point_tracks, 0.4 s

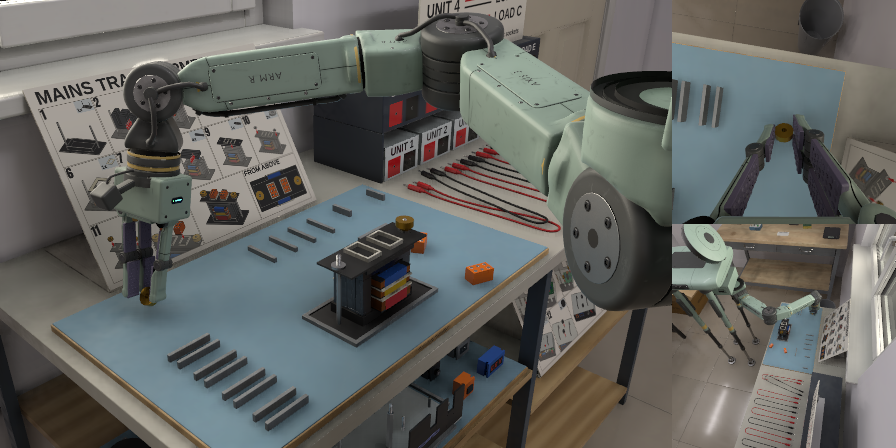R -241 77 879, -11 96 26, -84 -23 49, 22. Base. Camera 512, 0 -90 -44
0: (151.5, 192.3, 0.847)
1: (159.1, 287.5, 0.868)
2: (136.1, 278.5, 0.889)
base: (0.000, 0.000, 0.000)

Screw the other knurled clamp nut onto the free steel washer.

0: (182.3, 197.6, 0.899)
1: (158.6, 287.1, 0.886)
2: (147.5, 282.7, 0.897)
